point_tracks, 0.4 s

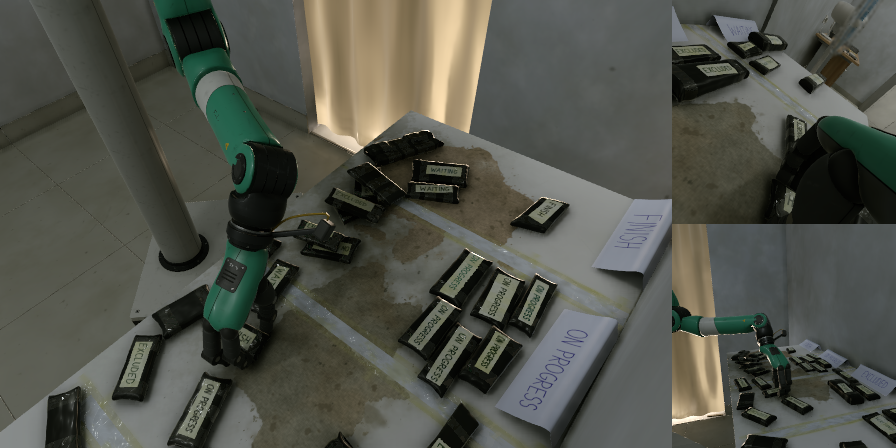R -128 178 714, 7 68 73, -54 64 -55, 39, tips 21 26 154, 30 86 155, 6 86 155. Camera 654, -6 -68 -73
0: (233.3, 294.9, 0.627)
1: (263.4, 324.9, 0.730)
2: (238.4, 354.9, 0.698)
3: (0.021, 0.026, 0.154)
4: (0.030, 0.086, 0.155)
5: (0.006, 0.086, 0.155)

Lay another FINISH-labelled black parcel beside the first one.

0: (231.3, 289.5, 0.619)
1: (258.4, 324.6, 0.718)
2: (240.1, 346.3, 0.695)
3: (0.022, 0.039, 0.151)
4: (0.030, 0.080, 0.153)
5: (0.006, 0.083, 0.153)
